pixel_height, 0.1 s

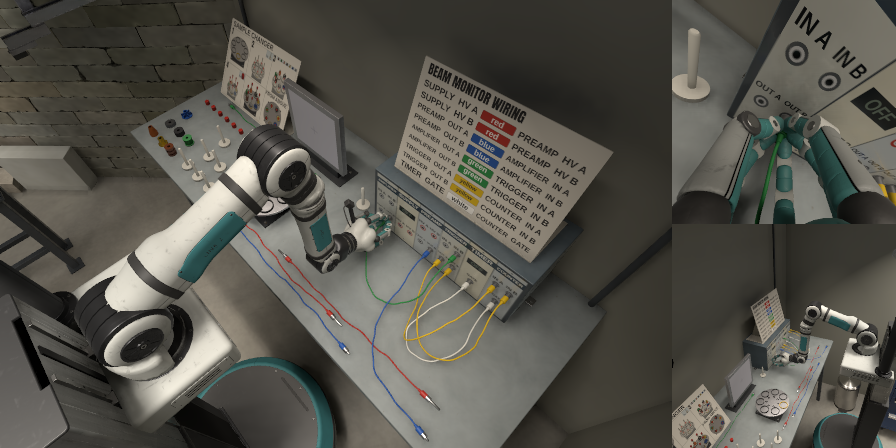R 75 988 677, 68 36 64, 57 29 -77, 9, tips 0 -13 146, 10 -3 146, 5 9 146, -8 12 146, -16 -5 147. Base. Camera 1064, -6 82 56, 100 7 0

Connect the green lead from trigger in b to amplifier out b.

R383221075500500500499t500500500i500500499m500499499r500499500l500500499 B500500500
